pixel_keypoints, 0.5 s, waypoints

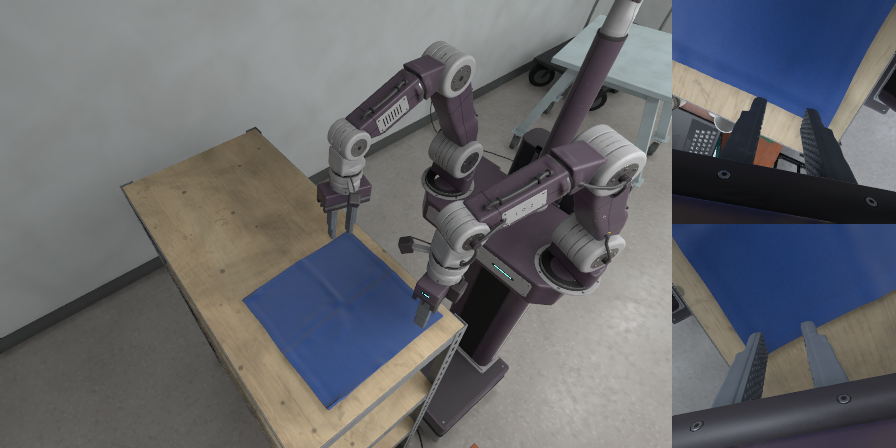R 11 14 1004, -6 69 72, -91 26 -32, 34. L 186 184 858, -6 69 73, 65 -52 55, 34. Camera 2082, -1 -65 -76

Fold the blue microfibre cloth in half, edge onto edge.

R519448524526493528509508524 L614573527611609524594631535
